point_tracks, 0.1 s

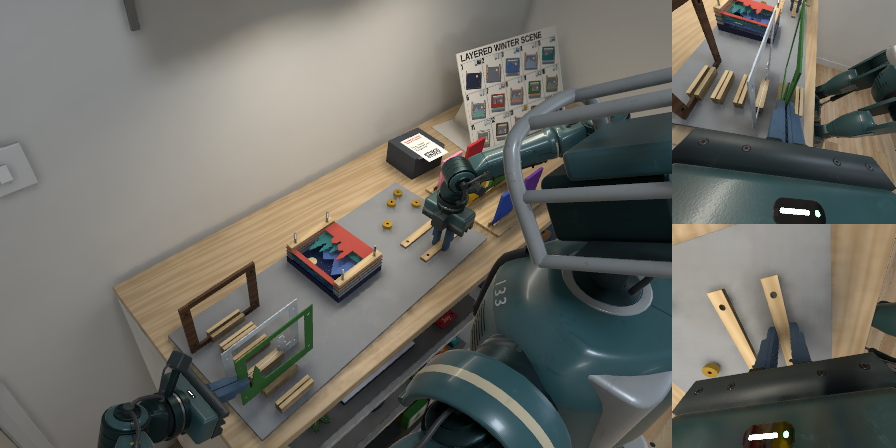R 253 45 1228, -4 72 69, 71 50 -49, 17. L -161 268 854, 60 -7 80, 71 50 -49, 1. Base. Camera 1694, 3 -72 -69
0: (449.6, 204.4, 1.145)
1: (433.9, 237.7, 1.237)
2: (446.3, 245.6, 1.219)
10: (178.2, 408.2, 0.758)
11: (242.6, 386.7, 0.849)
12: (234.9, 378.6, 0.859)
base: (0.000, 0.000, 0.000)

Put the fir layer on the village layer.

0: (449.7, 204.4, 1.145)
1: (436.8, 239.5, 1.233)
2: (443.5, 243.8, 1.223)
10: (173.7, 396.6, 0.733)
11: (240.4, 375.5, 0.824)
12: (232.6, 367.4, 0.834)
